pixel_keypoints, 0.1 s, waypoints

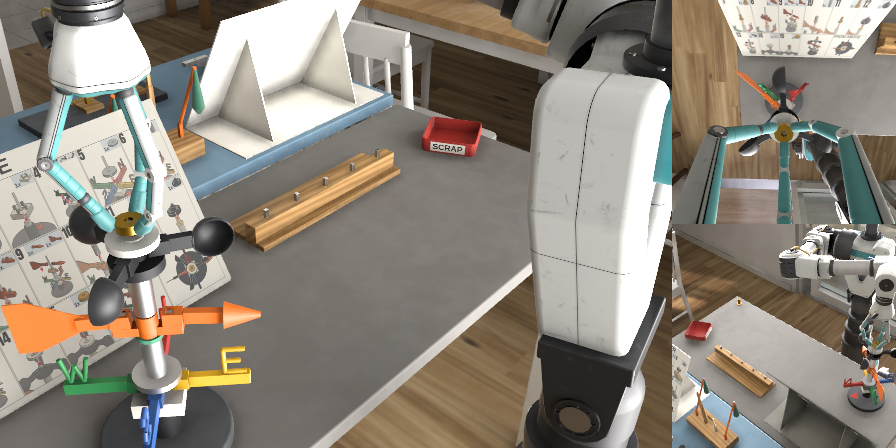R -206 -6 738, 0 83 55, 94 -18 27, 23, tips 0 -17 198, 15 9 198, -16 10 199. Base. Camera 1462, 0 -83 -55

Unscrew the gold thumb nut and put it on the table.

R272322501279498495305479505t500499500i501500500m499500500 B501499500
